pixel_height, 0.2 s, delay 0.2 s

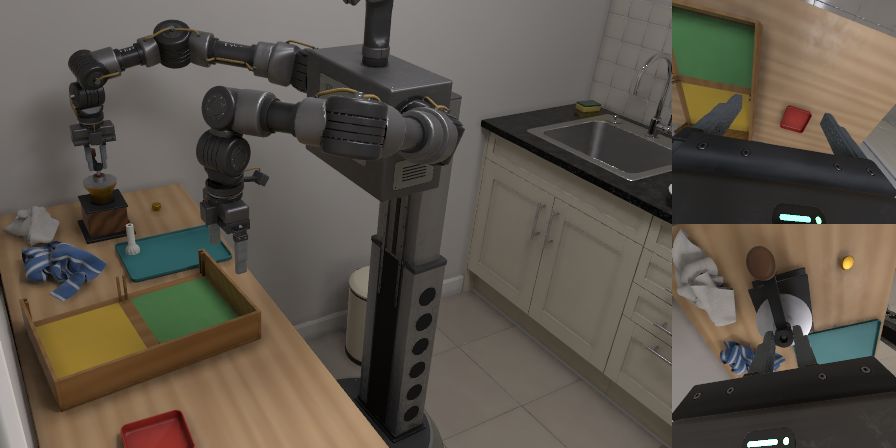R -637 802 1722, 0 100 0, 88 0 48, 26. L -178 684 1095, 0 100 0, 53 0 -85, 110. Base. Camera 1010, 2 49 87, 100 -5 0

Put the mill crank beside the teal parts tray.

R096158226500500500474 L227251326
